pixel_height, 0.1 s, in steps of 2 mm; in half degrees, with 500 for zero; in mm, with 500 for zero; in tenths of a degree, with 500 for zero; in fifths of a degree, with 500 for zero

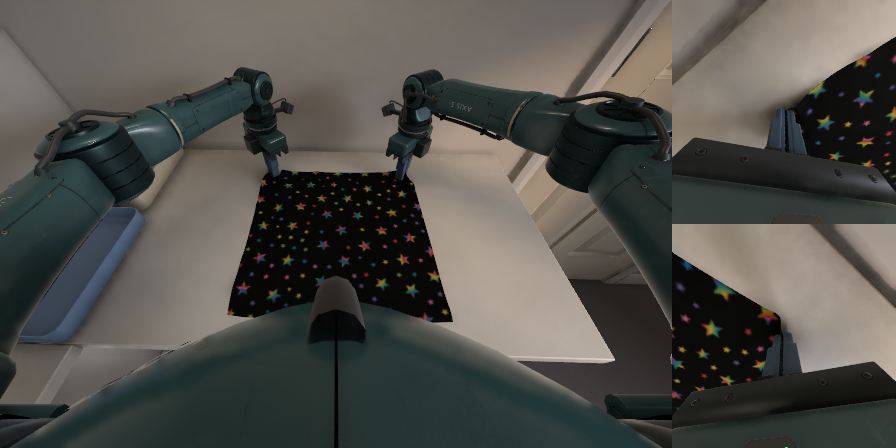R 168 432 509, 0 100 0, 70 0 72, 2. L -163 432 521, 0 100 0, 68 0 -74, 2. Base. Head 0 52. Camera 1248, 0 78 62, 100 0 0

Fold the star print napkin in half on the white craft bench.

R402167419500495500499 L271164419500505500502 B500500500 E501500
